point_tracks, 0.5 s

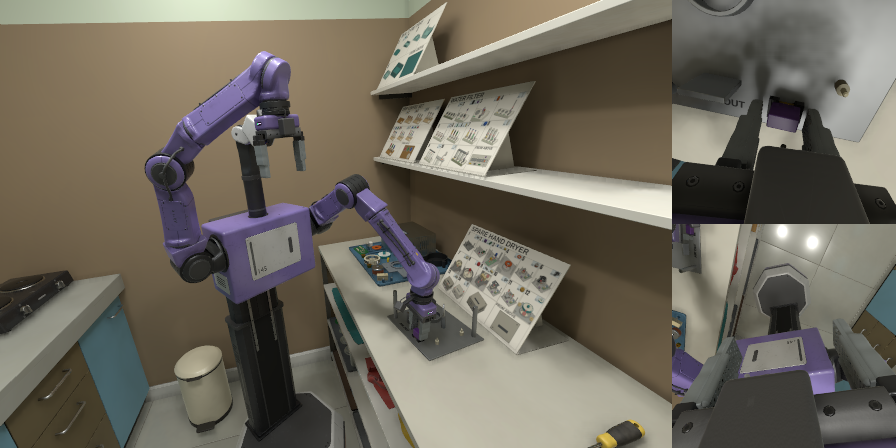R -126 -133 736, 9 95 30, -71 27 -65, 94. L 267 344 983, 4 92 38, 35 35 -87, 42. Base. Camera 682, -8 -95 -30
0: (275.6, 116.0, 0.701)
1: (301.2, 164.8, 0.773)
2: (262.5, 172.0, 0.699)
10: (420.1, 298.7, 0.937)
11: (423.3, 335.9, 0.956)
12: (412.0, 323.3, 1.010)
base: (0.000, 0.000, 0.000)

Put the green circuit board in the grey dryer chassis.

0: (275.4, 116.1, 0.701)
1: (301.2, 164.9, 0.773)
2: (262.4, 172.2, 0.699)
10: (419.1, 285.9, 0.940)
11: (422.7, 323.2, 0.959)
12: (411.0, 311.4, 1.013)
